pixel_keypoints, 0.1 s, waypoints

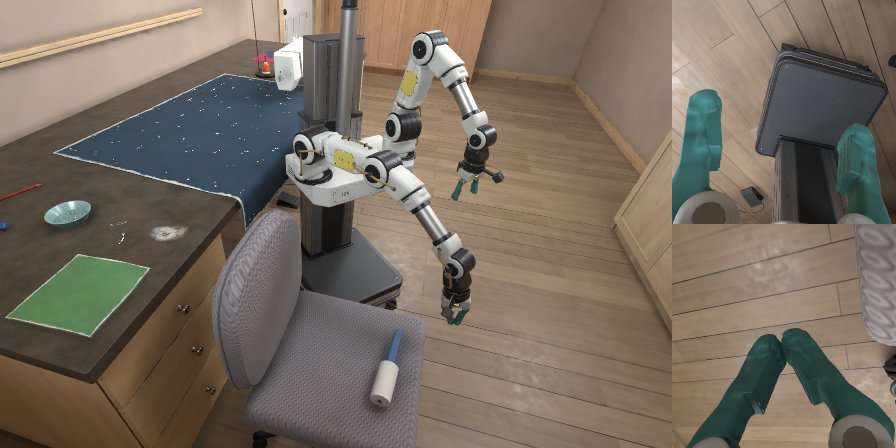R 330 267 1012, 10 87 49, -96 -5 28, 0. L 419 -101 1180, -4 78 62, -87 28 -42, 72. Camera 1410, 4 -79 -62

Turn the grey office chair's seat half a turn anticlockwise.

R615606526618655524607653526 L633422522613474521634462521
